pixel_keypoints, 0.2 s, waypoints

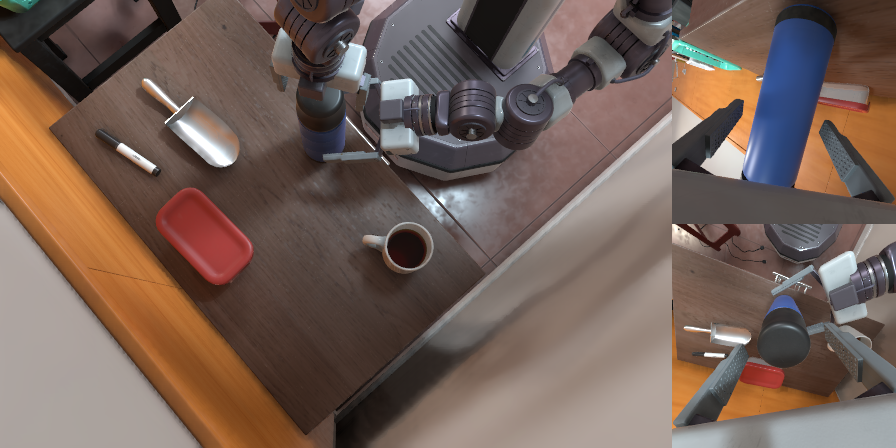R -21 -188 952, 0 15 99, 97 25 -4, 104. L -5 -164 1094, -94 4 35, -2 99 -14, 104. Camera 1178, 0 -15 -99

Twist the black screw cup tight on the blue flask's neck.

R486223469445261473531293473 L589339494516404494517293494
